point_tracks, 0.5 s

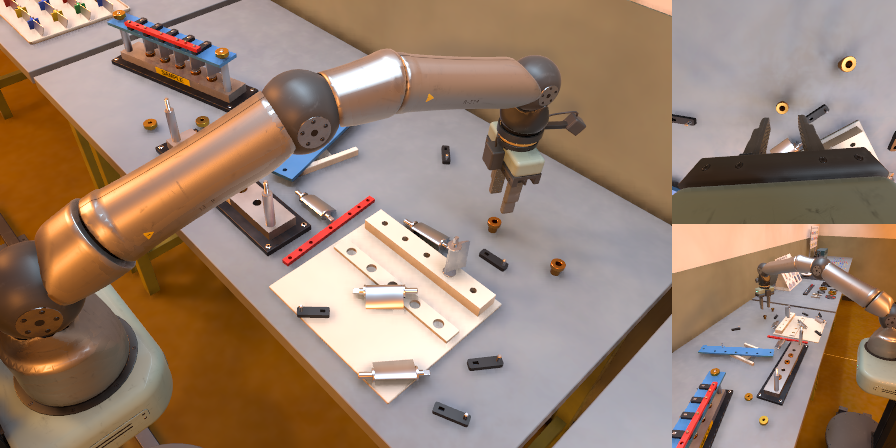R 283 -47 1009, 0 70 72, 20 70 -68, 40. Camera 782, -1 -70 -72
0: (516.1, 139.2, 0.923)
1: (494.2, 183.8, 1.030)
2: (507.8, 207.3, 0.989)

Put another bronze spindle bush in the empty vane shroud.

0: (517.9, 146.2, 0.932)
1: (496.1, 189.6, 1.039)
2: (509.7, 213.2, 0.998)
